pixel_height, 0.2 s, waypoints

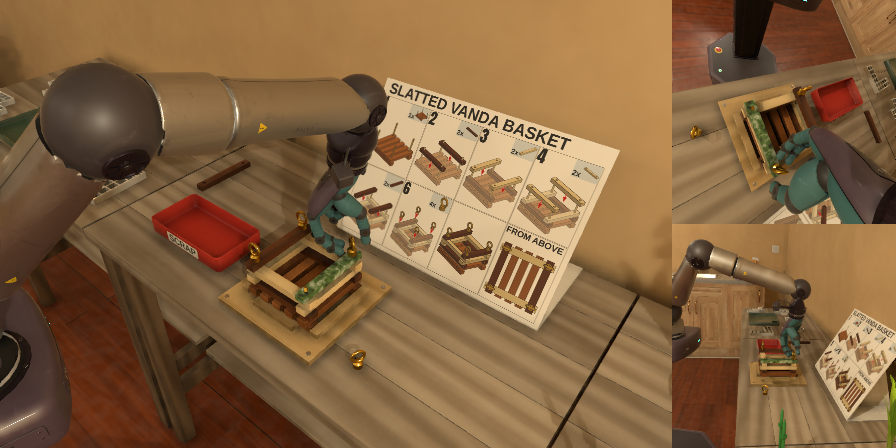R 21 555 675, 46 89 -2, -87 46 16, 31, tips 16 26 124, 24 71 125, 6 73 125, -10 42 59, -22 41 53. Base. Camera 672, 0 61 79, 100 1 0

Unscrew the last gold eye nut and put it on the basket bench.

R350239118500573500506t499496500i500502500m500500500r500499505l500499503 B500500500
